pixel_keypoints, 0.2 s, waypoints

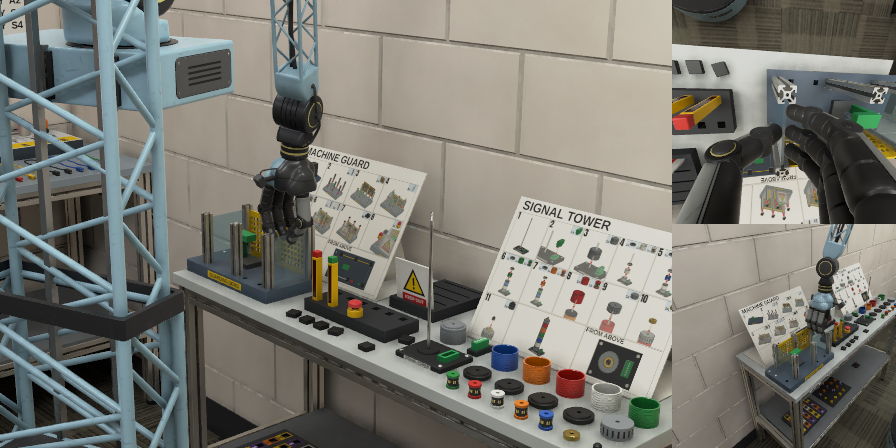R -105 17 2326, -9 91 39, -64 -36 68, 2, tips 0 -14 176, 30 11 178, 0 11 178, -30 11 178. Camera 802, 0 -96 -28

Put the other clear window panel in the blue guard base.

R455431499455511499447504500t500497500i500503500m500503500r500503500
